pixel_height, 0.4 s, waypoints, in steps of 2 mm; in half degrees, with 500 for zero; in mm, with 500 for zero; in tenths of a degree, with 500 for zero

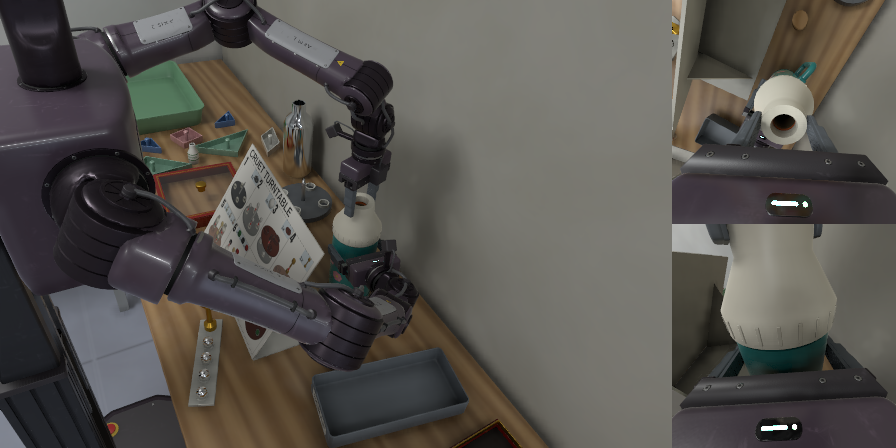R 103 774 848, -38 17 91, 92 0 39, 103. L 104 651 847, 0 100 0, 67 0 74, 63. Base. Camera 1697, 5 64 76, 100 -8 0

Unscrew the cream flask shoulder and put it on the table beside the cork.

R353244461500500500490 L360202523500455500514 B500500500
